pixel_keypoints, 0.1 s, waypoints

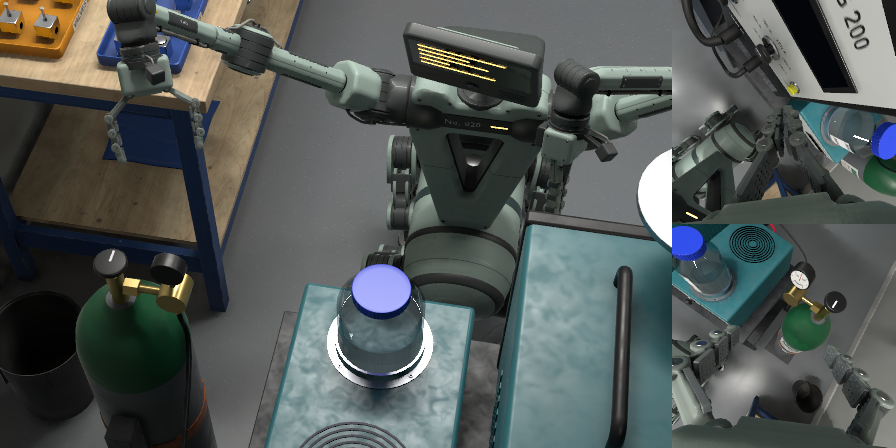R -291 -114 1834, 15 95 28, -97 19 -13, 116. L 373 -21 1889, -6 87 49, -55 38 -74, 0. Camera 2500, -2 -61 -79

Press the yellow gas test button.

R311290500366384500285407500 L725391509712489505714485504
